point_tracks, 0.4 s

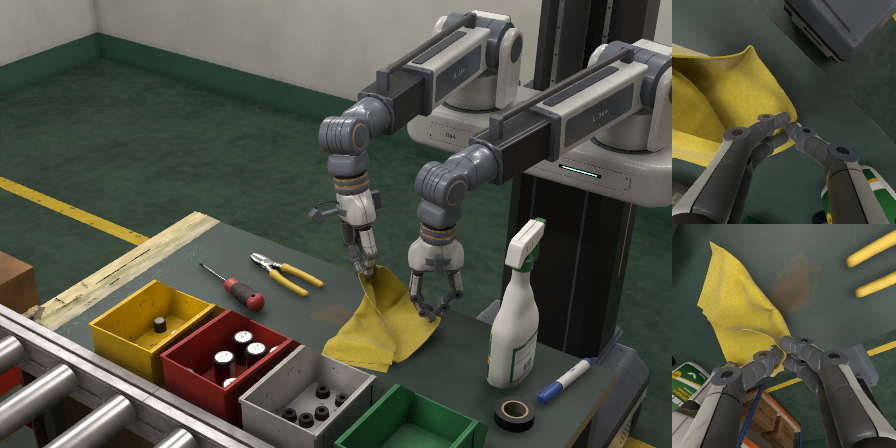R 52 75 1659, 16 92 37, -36 -30 89, 0, tips 0 -9 146, 12 4 147, -12 4 148. L 166 150 1627, -1 87 50, 100 0 3, 0, tips 0 11 146, 12 -1 147, -12 -1 147. Camera 990, 0 -86 -50
0: (354.2, 203.1, 1.614)
1: (366.7, 267.4, 1.650)
2: (362.3, 263.7, 1.667)
3: (0.000, -0.009, 0.146)
4: (0.012, 0.004, 0.147)
5: (-0.012, 0.004, 0.148)
10: (435.4, 250.3, 1.567)
11: (436.4, 309.0, 1.627)
12: (424.9, 309.1, 1.626)
13: (0.000, 0.011, 0.146)
14: (0.012, -0.001, 0.147)
15: (-0.012, -0.001, 0.147)

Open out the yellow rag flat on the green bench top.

0: (353.3, 200.6, 1.607)
1: (365.7, 265.3, 1.642)
2: (361.2, 261.5, 1.660)
3: (0.000, 0.003, 0.141)
4: (0.012, -0.005, 0.143)
5: (-0.012, -0.007, 0.143)
10: (436.5, 244.4, 1.556)
11: (436.9, 303.5, 1.617)
12: (425.4, 303.7, 1.616)
13: (0.000, 0.000, 0.142)
14: (0.012, 0.007, 0.144)
15: (-0.012, 0.007, 0.144)
